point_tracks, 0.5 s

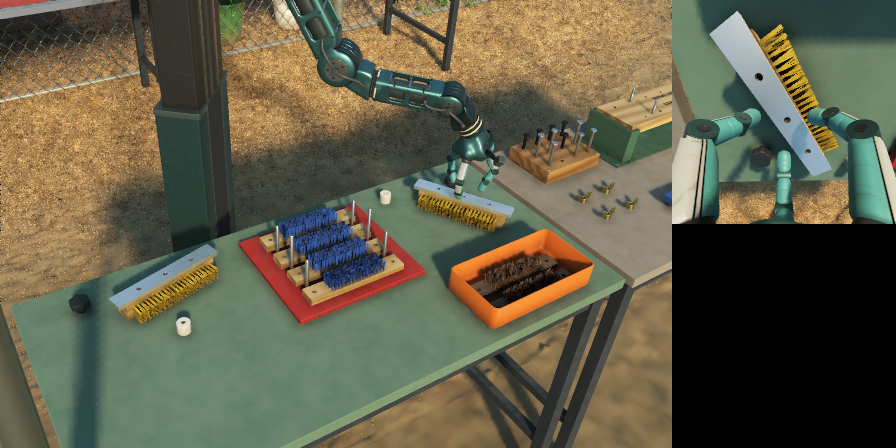R 318 -94 1740, -5 80 59, -100 -2 -6, 64, tips 0 -40 153, 35 20 152, -35 20 152. Base. Camera 1044, 4 -79 -61
0: (472.4, 142.2, 1.669)
1: (481.2, 185.2, 1.742)
2: (447.5, 184.4, 1.737)
3: (0.000, -0.040, 0.153)
4: (0.035, 0.020, 0.152)
5: (-0.035, 0.020, 0.152)
base: (0.000, 0.000, 0.000)

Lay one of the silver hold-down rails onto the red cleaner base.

0: (471.4, 151.3, 1.685)
1: (477.8, 193.5, 1.758)
2: (449.2, 193.0, 1.754)
3: (0.000, -0.033, 0.153)
4: (0.029, 0.017, 0.152)
5: (-0.030, 0.017, 0.152)
